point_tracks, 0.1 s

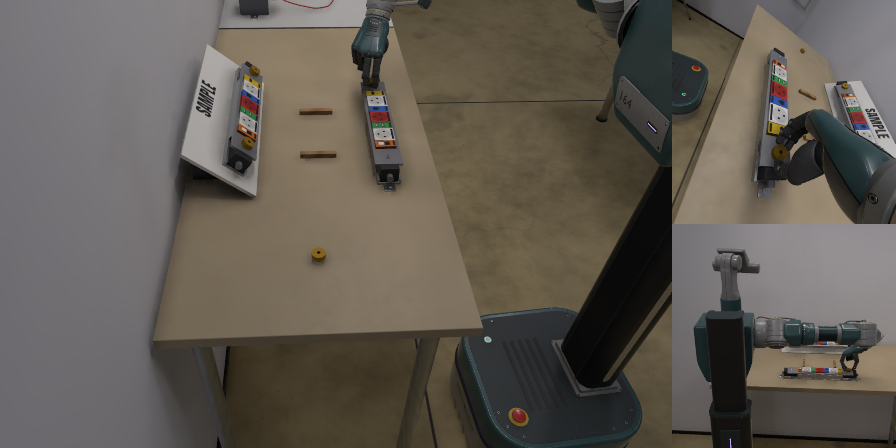R 94 -357 1339, -2 71 70, -31 66 -68, 21, tips 11 28 124, 24 65 125, 4 64 125, -10 43 56, -22 41 51. Base. Camera 744, 2 -71 -70
0: (376.6, 31.1, 1.254)
1: (375.2, 73.8, 1.353)
2: (370.8, 82.0, 1.324)
3: (0.011, 0.028, 0.124)
4: (0.024, 0.065, 0.125)
5: (0.004, 0.064, 0.125)
6: (-0.010, 0.043, 0.056)
7: (-0.022, 0.041, 0.051)
base: (0.000, 0.000, 0.000)

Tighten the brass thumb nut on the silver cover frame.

0: (376.7, 29.1, 1.250)
1: (376.1, 70.5, 1.354)
2: (370.2, 82.1, 1.314)
3: (0.014, 0.017, 0.124)
4: (0.024, 0.075, 0.125)
5: (0.005, 0.076, 0.125)
6: (-0.010, 0.041, 0.059)
7: (-0.022, 0.041, 0.054)
